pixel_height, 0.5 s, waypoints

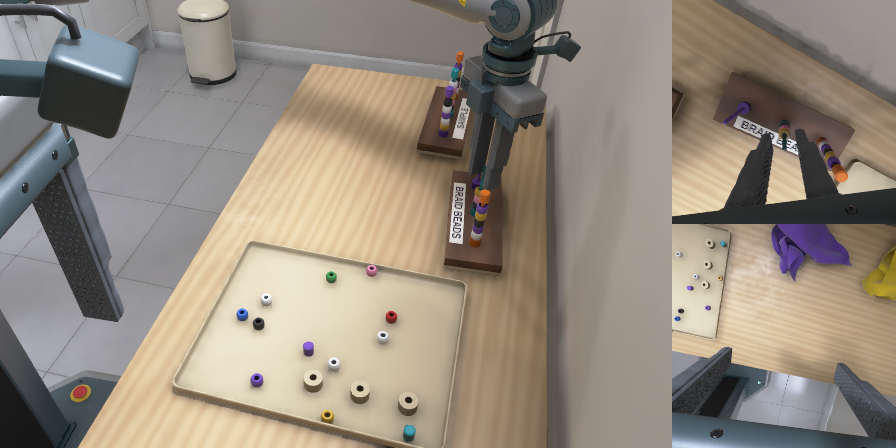R -161 286 171, 0 100 0, -18 0 -98, 128. L 227 550 714, 0 100 0, 38 0 -92, 29. Base. Camera 655, 0 68 74, 100 0 0

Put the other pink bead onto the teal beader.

R036399369 L473163137500486501500 B500500500
